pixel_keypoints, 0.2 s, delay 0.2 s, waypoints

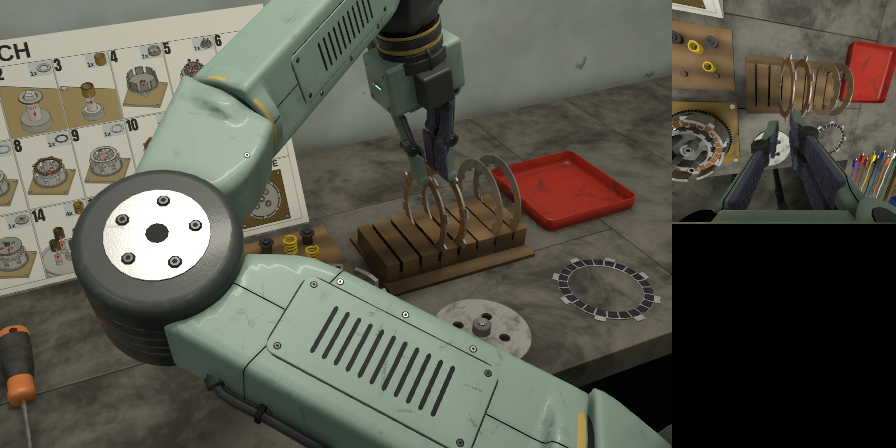R 104 -66 754, 22 72 66, 88 -44 20, 14. Base. Camera 538, -3 -82 -57

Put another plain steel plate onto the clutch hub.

R636229574626376562647364562 B500500500
